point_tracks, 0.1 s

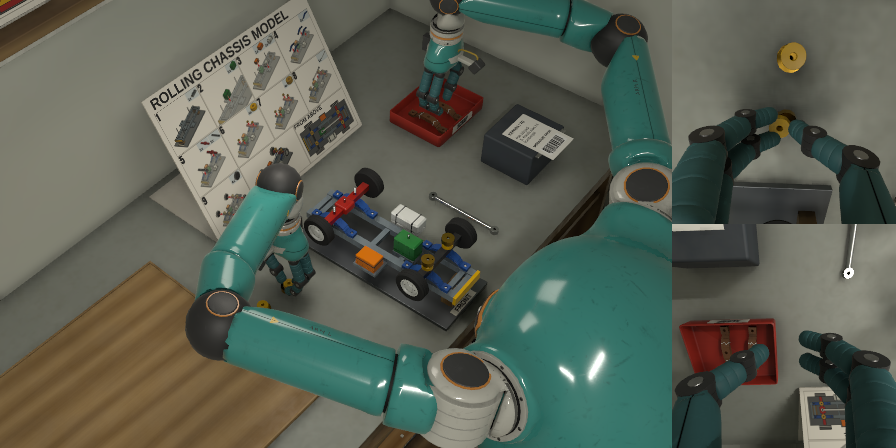R 200 -237 1795, 1 67 74, -62 59 -52, 27, tips 0 -23 145, 12 21 147, -12 22 147. L -86 98 1644, 1 67 74, -78 -45 42, 8, tips 0 13 145, 12 -14 147, -12 -10 146. Base. Camera 1315, -1 -67 -74
0: (444.2, 47.6, 1.706)
1: (446.6, 92.4, 1.807)
2: (432.8, 105.1, 1.782)
3: (0.000, -0.023, 0.145)
4: (0.012, 0.021, 0.147)
5: (-0.012, 0.022, 0.147)
10: (282.3, 233.6, 1.555)
11: (280.0, 275.3, 1.650)
12: (292.1, 282.9, 1.638)
13: (0.000, 0.013, 0.145)
14: (0.012, -0.014, 0.147)
15: (-0.012, -0.010, 0.146)
base: (0.000, 0.000, 0.000)

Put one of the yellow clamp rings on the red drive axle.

0: (444.3, 47.6, 1.706)
1: (446.7, 92.3, 1.807)
2: (432.8, 105.1, 1.782)
3: (0.000, -0.022, 0.145)
4: (0.012, 0.022, 0.147)
5: (-0.012, 0.022, 0.146)
10: (282.1, 222.6, 1.535)
11: (281.4, 266.6, 1.628)
12: (290.2, 272.1, 1.619)
13: (0.000, 0.005, 0.142)
14: (0.012, -0.004, 0.143)
15: (-0.012, -0.008, 0.145)
